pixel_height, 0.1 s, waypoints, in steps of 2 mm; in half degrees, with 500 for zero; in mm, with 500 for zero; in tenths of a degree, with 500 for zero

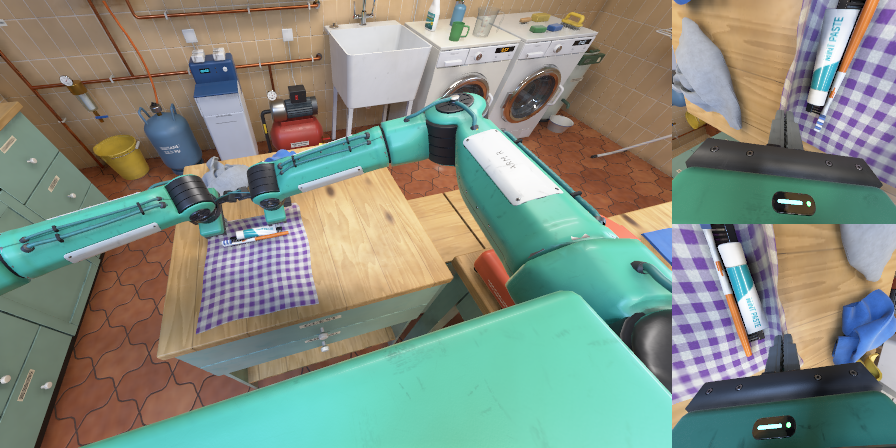R -169 555 481, -12 90 41, -26 -43 86, 2. L -312 556 443, -12 90 42, 25 43 -87, 2. Base. Camera 1429, 0 78 62, 100 0 0

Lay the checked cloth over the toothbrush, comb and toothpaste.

R277216438524501507503 L222227437523500507498 B501499500
